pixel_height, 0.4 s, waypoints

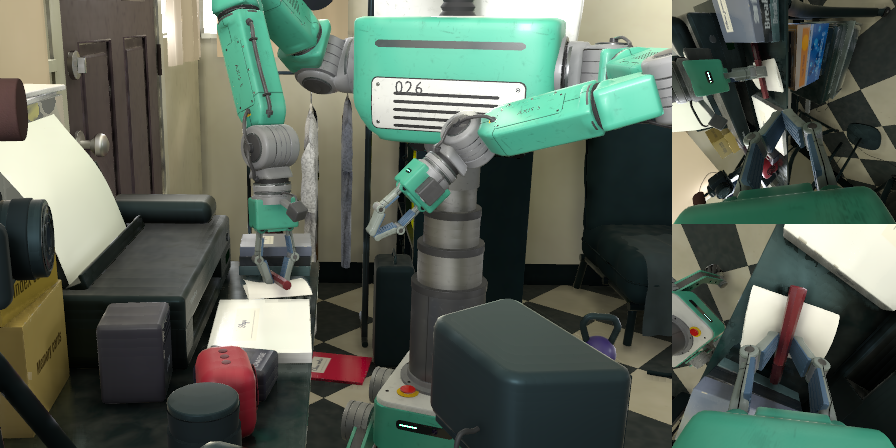R -96 427 1237, 5 99 -13, -94 0 -35, 15. L 68 348 1240, -71 69 -17, 66 73 19, 0. Base. Camera 448, 0 26 97, 100 -1 0

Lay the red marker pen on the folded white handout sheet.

R275275022498500499516 L374231100 B500500500
